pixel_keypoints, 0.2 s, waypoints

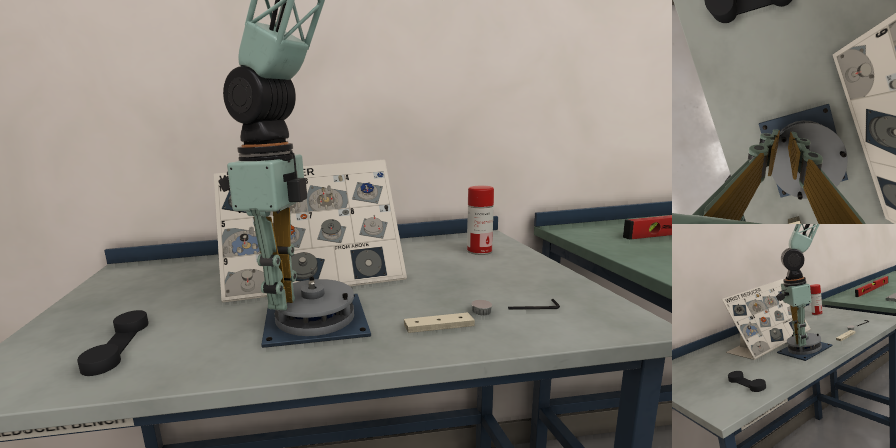R -99 124 725, 6 97 25, 32 -25 91, 20. Base. Camera 367, -6 -97 -25

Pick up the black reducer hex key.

R436492495438596495448584495 B500500500
